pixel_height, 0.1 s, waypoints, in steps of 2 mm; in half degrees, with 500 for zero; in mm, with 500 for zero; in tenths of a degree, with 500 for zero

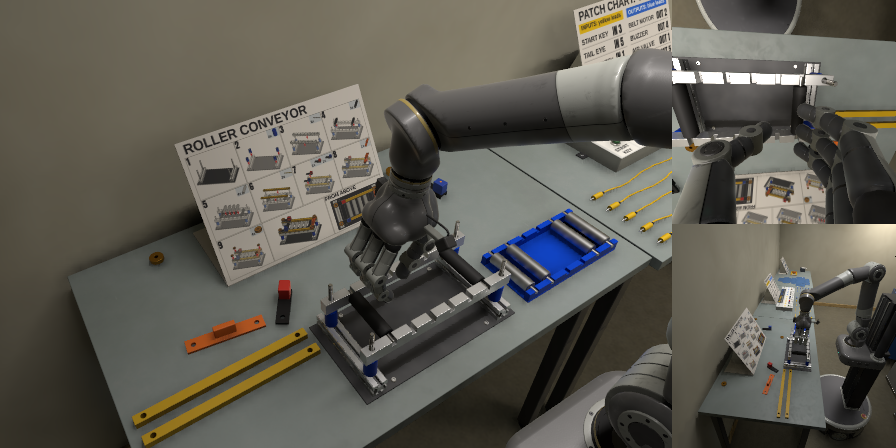R 80 660 601, -10 99 -4, -85 -11 -52, 31, tips 0 -28 176, 30 26 179, 0 26 179, -30 26 178. Base. Camera 1635, -1 67 74, 100 1 0

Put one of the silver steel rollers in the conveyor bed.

R413261488500500500499t500501500i500499500m500499500r500500500 B500500500
